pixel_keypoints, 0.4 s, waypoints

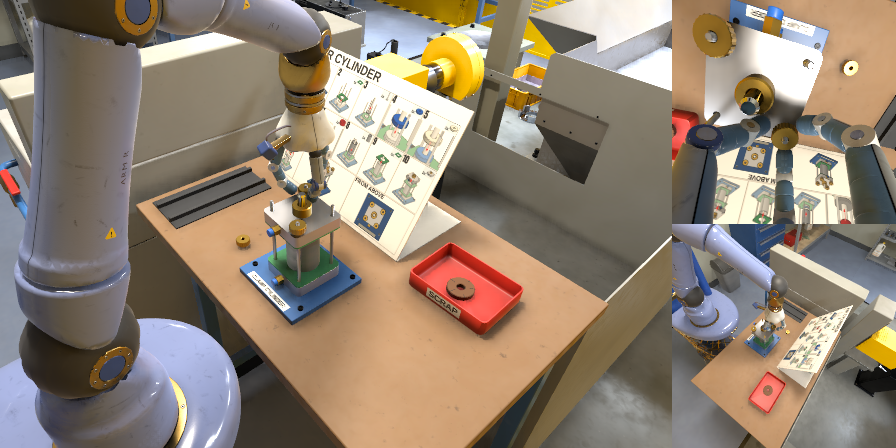R -50 -61 835, -3 77 64, -43 -59 69, 31, tips 0 -23 146, 20 11 146, -21 13 146. Base. Camera 646, 3 -77 -64

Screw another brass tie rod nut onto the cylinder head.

R468348500482453507457436493t500498501i502502501m500500500 B500500500
